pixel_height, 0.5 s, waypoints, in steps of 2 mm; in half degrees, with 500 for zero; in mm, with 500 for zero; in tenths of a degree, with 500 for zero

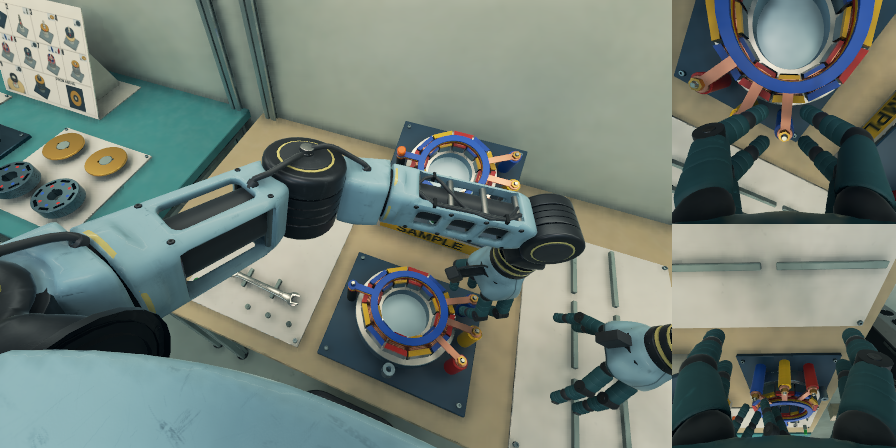R 378 546 97, -24 97 10, -38 0 -92, 112, tips 19 -66 132, 19 66 131, -19 66 131, -19 -66 131. L 240 548 206, -9 100 -2, -16 0 99, 30, tips 19 23 131, 19 -23 131, -19 -23 131, -19 23 131. Base. Camera 1533, 0 83 55, 100 0 0

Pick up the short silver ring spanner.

R570359493t500500500i500500500m500500500r500499500 L464289505501462499500t500500500i500500500m500500500r500500500 B500500500
